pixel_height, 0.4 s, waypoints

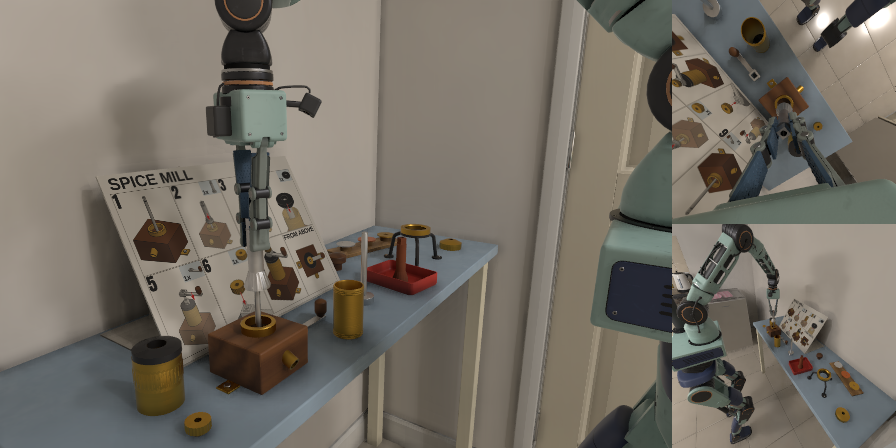R -108 157 602, 1 100 -1, 56 -1 -83, 19. Base. Camera 357, 0 23 97, 100 -1 0

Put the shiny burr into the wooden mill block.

R253266152500500501492 B500500500
